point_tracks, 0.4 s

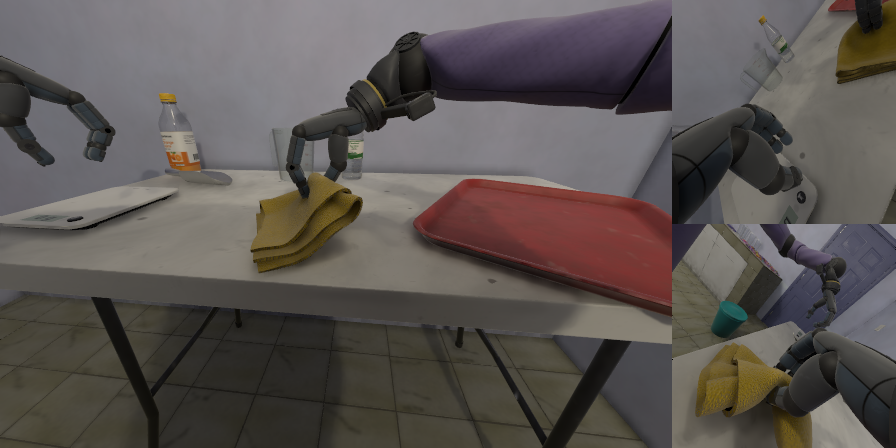R -39 -54 315, -27 89 37, -95 -19 -23, 8, tips 17 19 106, 26 42 107, 7 42 108. L -360 -97 302, -1 91 41, -48 36 -80, 30, tips 17 -17 105, 26 -63 106, 7 -63 106. Head 6 24. Camera 158, 0 -91 -41
0: (328.7, 90.0, 0.271)
1: (316.6, 186.9, 0.318)
2: (297.1, 182.4, 0.312)
3: (0.017, 0.019, 0.106)
4: (0.026, 0.042, 0.107)
5: (0.007, 0.042, 0.108)
10: (16.9, 40.5, 0.253)
11: (39.8, 153.3, 0.282)
12: (93.4, 149.5, 0.322)
13: (0.017, -0.017, 0.105)
14: (0.026, -0.063, 0.106)
15: (0.007, -0.063, 0.106)
head: (0.103, 0.418)

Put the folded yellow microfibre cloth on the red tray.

0: (391.7, 92.7, 0.292)
1: (369.3, 182.9, 0.337)
2: (357.2, 180.0, 0.331)
3: (0.021, 0.056, 0.091)
4: (0.026, 0.020, 0.093)
5: (0.007, 0.028, 0.100)
10: (16.6, 40.5, 0.253)
11: (39.4, 153.4, 0.282)
12: (93.3, 149.5, 0.322)
